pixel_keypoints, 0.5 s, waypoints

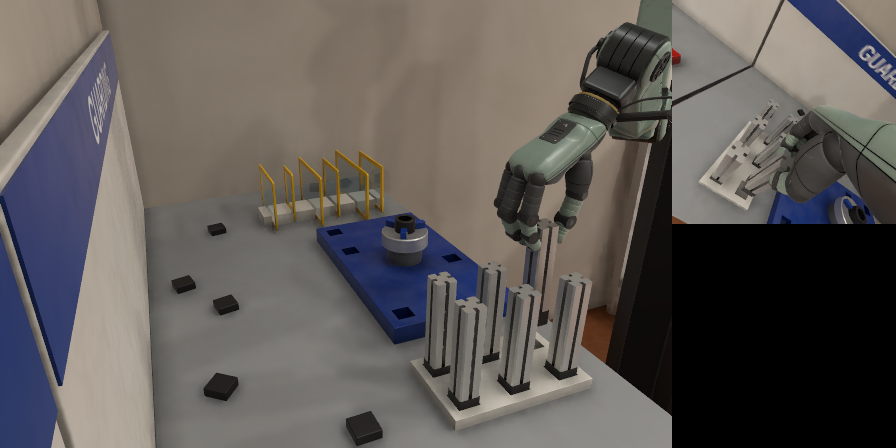R 292 14 743, 4 91 40, -94 16 -29, 24, tips 20 35 148, 27 78 150, 5 78 150, -16 72 145. Base. Camera 532, -4 -91 -41

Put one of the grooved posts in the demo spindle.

R642345711644447695630451703t502527491i500482494m501490497r500500500 B500500500
